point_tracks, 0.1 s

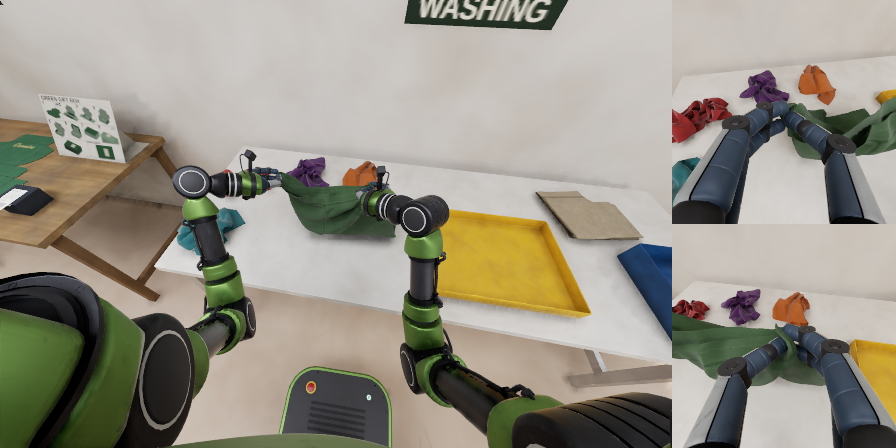R 101 -101 667, -2 -40 92, 100 -9 -2, 0, tips 0 -1 143, 12 7 148, -12 12 143. L -187 -147 706, 34 -35 87, 91 36 -21, 0, tips 0 9 146, 12 -4 148, -12 -5 147. Base. Head 8 52. Camera 790, 0 -61 -79
0: (377.8, 201.1, 0.558)
1: (366.5, 188.3, 0.668)
2: (373.4, 187.7, 0.667)
3: (0.000, -0.001, 0.143)
4: (0.012, 0.007, 0.148)
5: (-0.012, 0.012, 0.143)
10: (247.5, 182.8, 0.602)
11: (276.6, 176.0, 0.704)
12: (271.0, 173.9, 0.708)
13: (0.000, 0.009, 0.146)
14: (0.012, -0.004, 0.148)
15: (-0.012, -0.005, 0.147)
base: (0.000, 0.000, 0.000)
head: (0.140, 0.907)

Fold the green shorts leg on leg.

0: (379.7, 187.2, 0.555)
1: (368.0, 174.9, 0.663)
2: (375.0, 174.3, 0.662)
3: (0.000, 0.025, 0.126)
4: (0.012, -0.024, 0.131)
5: (-0.012, 0.000, 0.138)
10: (246.9, 170.5, 0.597)
11: (276.3, 164.0, 0.698)
12: (270.7, 162.0, 0.702)
13: (0.000, -0.007, 0.138)
14: (0.012, 0.012, 0.141)
15: (-0.012, 0.007, 0.141)
